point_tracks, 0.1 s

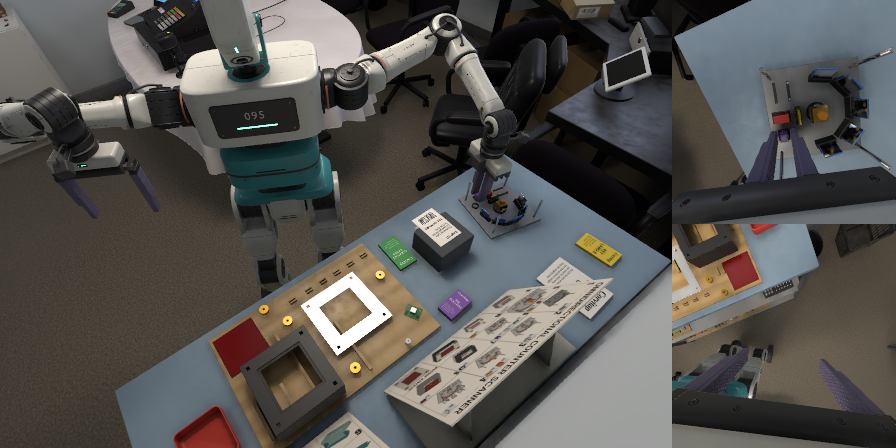R -475 -35 874, 7 63 78, -99 11 0, 128. L 437 -92 1187, 8 63 77, 36 71 -61, 24. Base. Camera 930, -7 -62 -78
0: (94.4, 168.1, 0.781)
1: (156.4, 203.8, 0.874)
2: (91.2, 210.8, 0.875)
10: (486.8, 163.6, 1.094)
11: (482.1, 197.7, 1.174)
12: (473.7, 188.2, 1.201)
base: (0.000, 0.000, 0.000)

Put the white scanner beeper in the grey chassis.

10: (487.0, 162.8, 1.092)
11: (482.3, 197.0, 1.172)
12: (473.9, 187.5, 1.198)
